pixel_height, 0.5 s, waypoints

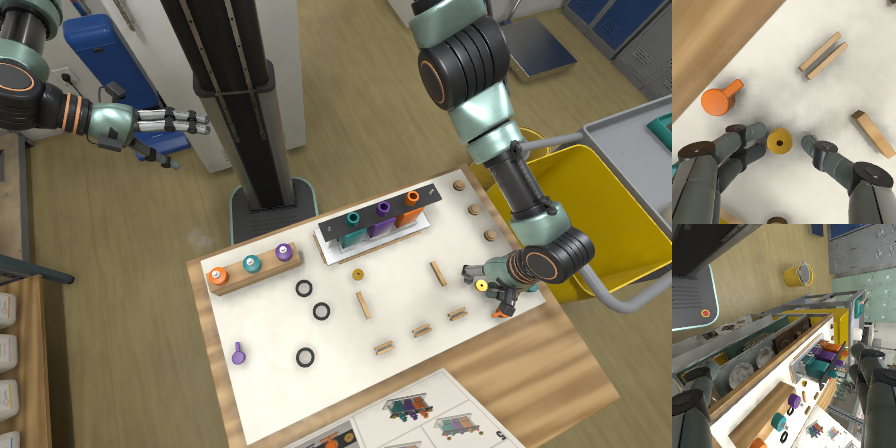R -267 496 363, 74 65 16, 65 -76 10, 126, tips 0 -75 146, 12 74 147, -12 74 147. L 359 660 132, 0 100 0, -92 0 39, 34, tips 0 26 145, 12 -26 146, -12 -26 146. Base. Camera 692, 5 92 38, 100 -5 0

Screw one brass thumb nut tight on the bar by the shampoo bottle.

R185145195500500500500t500500500i500500500m500500500 L481284032501501500492t500497501i500504501m500507500 B500500500
